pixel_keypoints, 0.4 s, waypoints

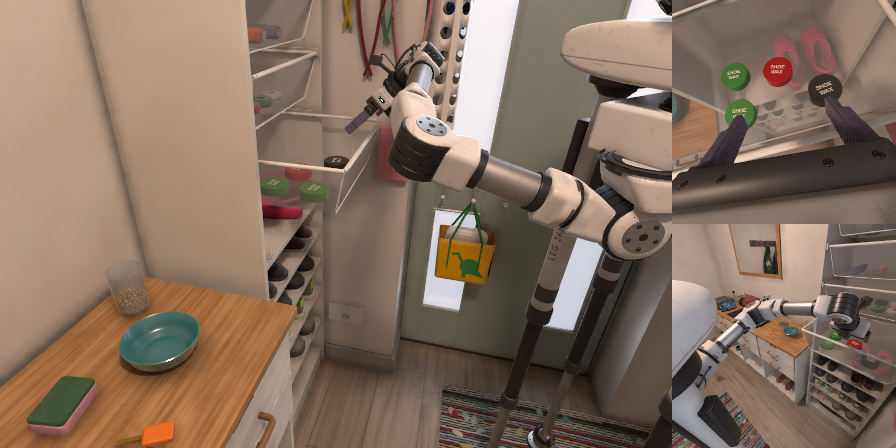R 54 -259 1083, -67 50 56, 35 -45 82, 94. Camera 650, 1 -88 -48

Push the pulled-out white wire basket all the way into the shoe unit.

R580332509538384503547364504
